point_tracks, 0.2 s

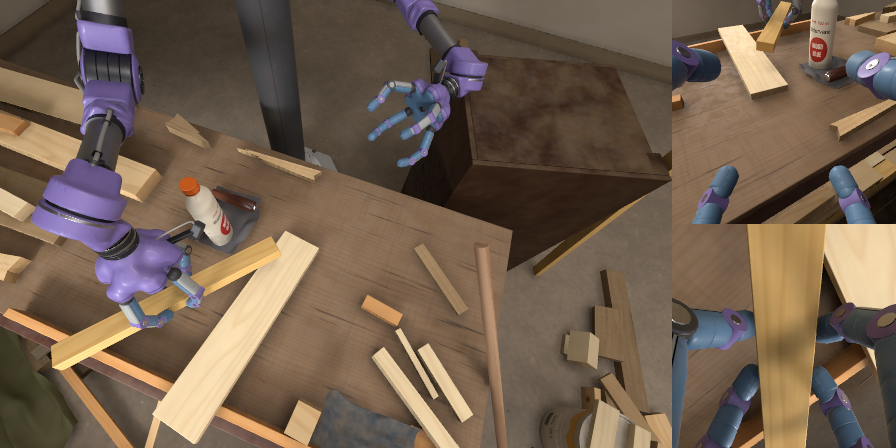R -326 145 636, 7 61 79, -24 77 -59, 59, tips 0 -40 178, 38 4 177, 4 38 177, -36 -4 178. L 129 -219 768, -77 62 -15, -53 -76 -39, 136, tips 0 77 179, 78 0 178, 0 -78 179, -78 0 179. Camera 1500, 3 -43 -90
0: (141.4, 264.0, 0.542)
1: (184.2, 277.3, 0.659)
2: (163.2, 312.6, 0.613)
3: (0.000, -0.040, 0.178)
4: (0.038, 0.004, 0.177)
5: (0.004, 0.038, 0.177)
6: (-0.036, -0.004, 0.178)
10: (423.6, 106.0, 0.786)
11: (372.5, 104.7, 0.738)
12: (401.8, 160.0, 0.799)
13: (0.000, 0.077, 0.179)
14: (0.078, 0.000, 0.178)
15: (0.000, -0.078, 0.179)
16: (-0.078, 0.000, 0.179)

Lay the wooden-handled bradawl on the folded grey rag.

0: (144.8, 265.9, 0.540)
1: (185.4, 282.4, 0.652)
2: (168.7, 311.0, 0.615)
3: (0.000, -0.028, 0.173)
4: (0.023, -0.012, 0.171)
5: (-0.011, 0.023, 0.171)
6: (-0.018, 0.011, 0.169)
10: (423.6, 106.0, 0.786)
11: (372.5, 104.7, 0.738)
12: (401.8, 159.9, 0.799)
13: (0.000, 0.077, 0.178)
15: (0.001, -0.078, 0.179)
16: (-0.079, 0.000, 0.178)
